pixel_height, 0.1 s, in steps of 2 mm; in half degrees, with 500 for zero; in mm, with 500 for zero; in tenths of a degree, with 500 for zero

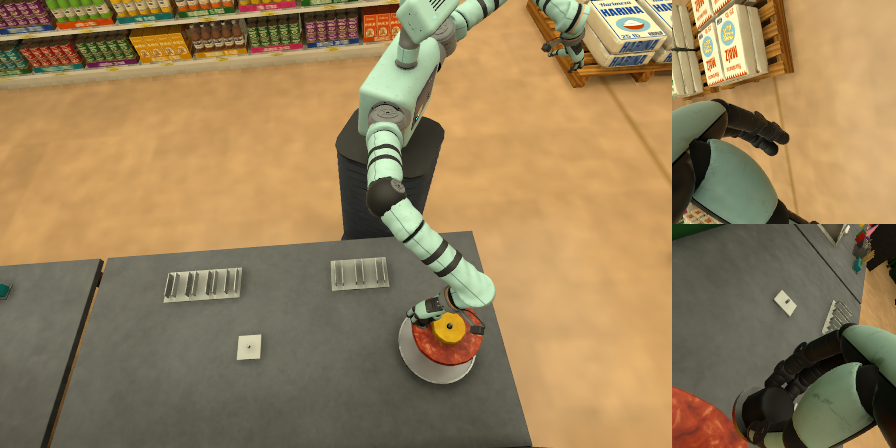R 168 958 267, 1 100 0, -100 1 -2, 23, tips 13 20 105, 20 55 105, 5 55 106. L 712 812 1092, 0 80 60, -80 -36 48, 75, tips 13 4 104, 20 -83 106, 5 -83 105. Base. Camera 2051, -6 86 51, 100 6 0

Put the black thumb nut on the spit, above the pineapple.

R441317558499465501485t501515496i499493498m501493498 L560061619500500500500t500501500m500500500 B500500500
